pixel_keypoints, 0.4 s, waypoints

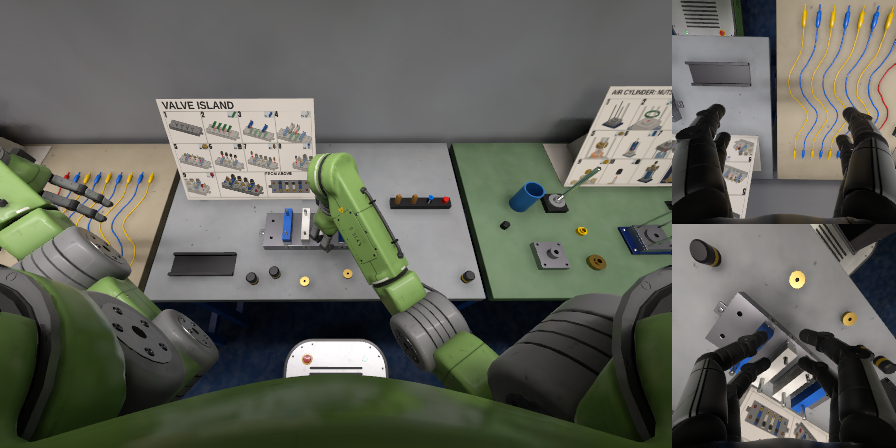R -6 29 724, 0 46 89, -71 62 -33, 34, tips 18 -25 146, 18 25 147, -18 25 147, -18 -25 147. L -574 -30 594, 0 47 88, -100 0 0, 126, tips 18 74 147, 18 -74 147, -18 -74 147, -18 74 147. Base. Head 0 62. Camera 764, 0 -47 -88

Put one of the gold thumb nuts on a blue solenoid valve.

R509517485508534489507559484t500500500i500500500m500500500r500500500 L175425500199477500267478500 B500500500 E500500
